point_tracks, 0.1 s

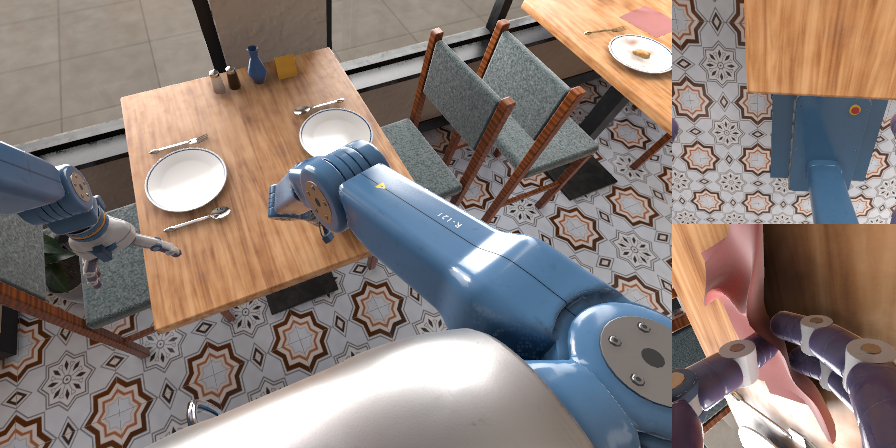R 34 -19 945, 61 11 78, -73 46 50, 0, tips 0 -12 144, 12 0 146, -12 10 144. L -388 78 691, -1 50 86, 93 -32 19, 126, tips 0 75 145, 12 -74 147, -12 -74 147. Camera 1585, 1 -50 -86
0: (318.4, 209.4, 0.851)
1: (350.7, 214.0, 0.940)
2: (345.0, 217.6, 0.950)
3: (0.000, -0.012, 0.144)
4: (0.012, 0.000, 0.146)
5: (-0.012, 0.010, 0.144)
10: (99.1, 233.9, 0.588)
11: (172.5, 250.9, 0.706)
12: (94.1, 276.9, 0.677)
13: (0.000, 0.075, 0.145)
14: (0.012, -0.074, 0.147)
15: (-0.012, -0.074, 0.147)

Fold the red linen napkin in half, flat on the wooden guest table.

0: (318.1, 209.2, 0.852)
1: (350.4, 213.8, 0.941)
2: (344.8, 217.4, 0.951)
3: (0.000, -0.007, 0.141)
4: (0.012, -0.007, 0.142)
10: (99.1, 233.8, 0.588)
11: (172.5, 250.8, 0.706)
12: (94.0, 276.7, 0.678)
